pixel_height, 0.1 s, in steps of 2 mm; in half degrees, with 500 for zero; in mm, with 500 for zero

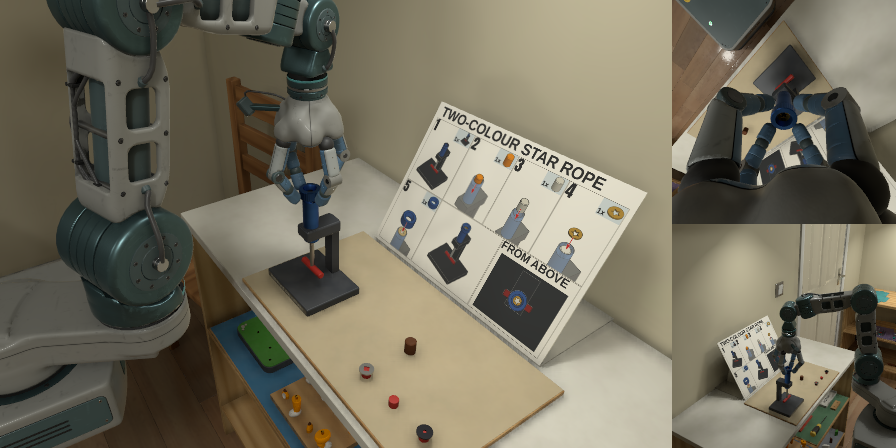R -42 448 778, 0 100 0, 80 0 59, 42, tips 0 -30 157, 30 0 158, 0 31 157, -30 0 158. Camera 1440, 0 55 83, 100 0 0

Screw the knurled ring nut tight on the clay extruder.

R309187496500444500501t500500500i499500500m500500500r500500500
